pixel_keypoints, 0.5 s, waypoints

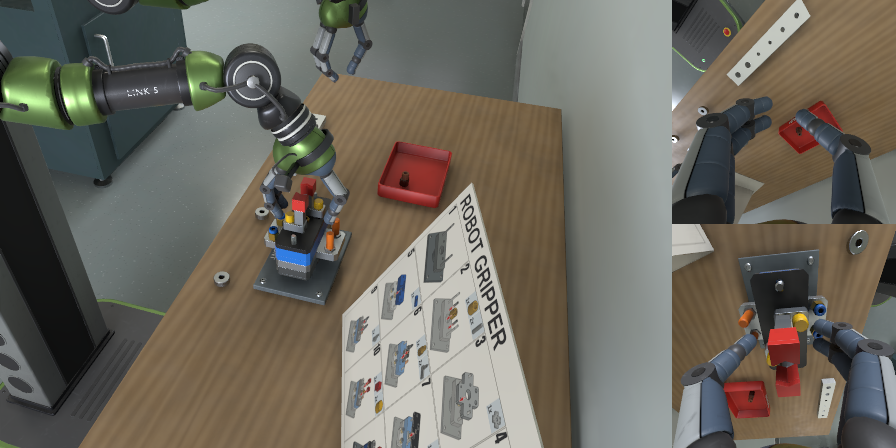R -48 -21 895, -3 71 71, -96 -21 17, 63, tips 0 -40 146, 12 40 147, -12 40 147. L 10 -292 1081, -3 75 67, 87 -31 39, 26, tips 0 22 145, 12 -21 147, -12 -21 146. Base. Camera 692, 3 -75 -66

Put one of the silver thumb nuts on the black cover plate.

R446290486471405478426388485t500505500i500494500m500494500 L507173500516263501493271499i500500500m500500500 B500500500
